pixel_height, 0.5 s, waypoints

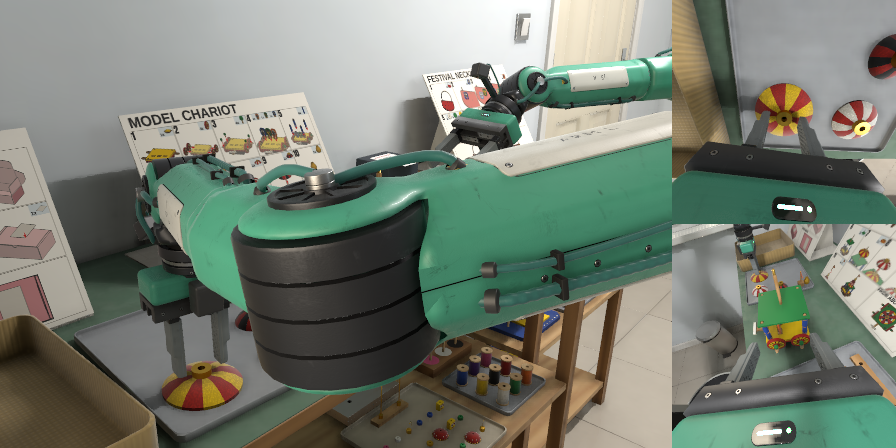R 197 254 1020, -69 54 -49, -58 0 81, 75. L -162 392 633, 0 100 0, 81 0 58, 41. Base. Camera 436, 0 33 94, 100 0 0

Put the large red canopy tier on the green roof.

L200362036499500500460 B500500500
